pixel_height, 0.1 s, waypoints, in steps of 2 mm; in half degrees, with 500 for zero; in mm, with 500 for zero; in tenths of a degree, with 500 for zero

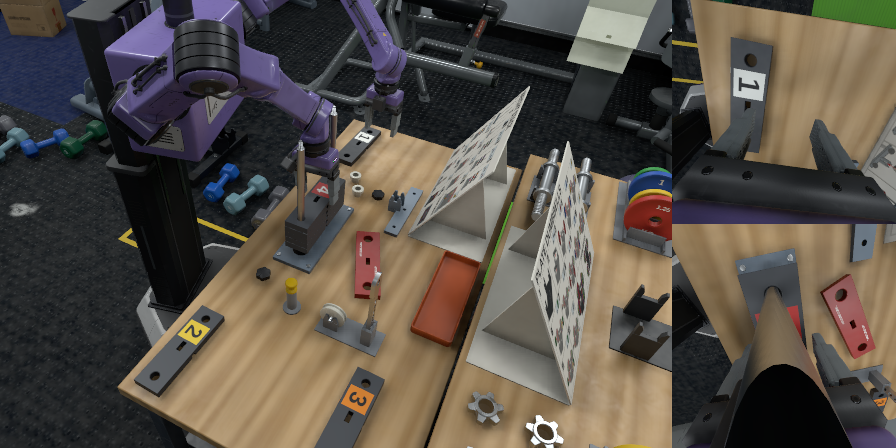R -7 764 897, 8 100 -5, 89 -9 -44, 72. L 169 804 1255, 0 100 0, 87 -1 -50, 72. Base. Camera 1631, 3 69 72, 100 -5 0

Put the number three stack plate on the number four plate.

R315175459500500500500 L380126414501498499500 B499500500
